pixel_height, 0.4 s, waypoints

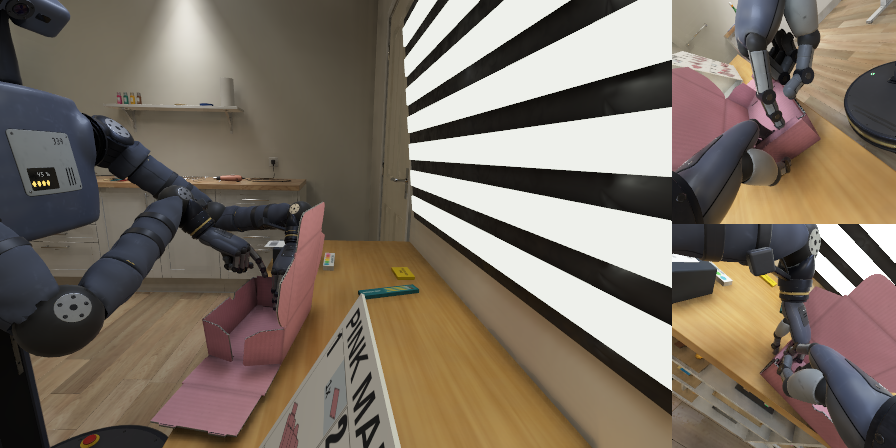R -232 295 706, 6 100 3, 99 -6 9, 0, tips 33 78 94, 27 111 121, 5 40 64, -10 37 59, -22 38 54. L -127 354 734, 0 100 0, 19 0 98, 18, tips 16 -49 121, 20 -86 129, 5 -79 123, -12 -88 121, -28 -89 109. Base. Camera 376, 0 22 98, 100 -2 0

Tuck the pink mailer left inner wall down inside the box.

R236283067497500507500t500501501i500486504m500500500r500500500l500500500 L283297019500500501482t504477487i500511500m500509498r500500500l500500500 B500500500
